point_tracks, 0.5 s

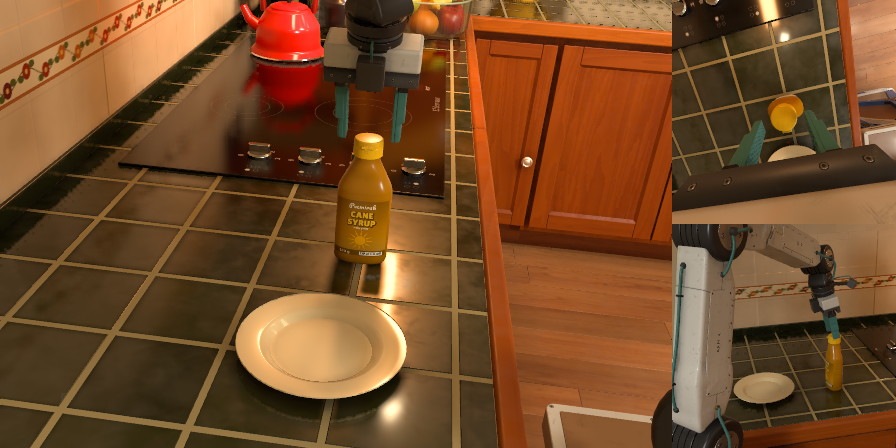R 42 -120 918, -2 76 65, 99 11 -9, 56. Camera 511, 5 -88 -47
0: (373.7, 38.6, 0.840)
1: (338.5, 124.3, 0.921)
2: (398.8, 130.0, 0.914)

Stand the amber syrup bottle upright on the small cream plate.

0: (372.6, 56.2, 0.855)
1: (337.9, 138.9, 0.936)
2: (397.2, 144.7, 0.929)
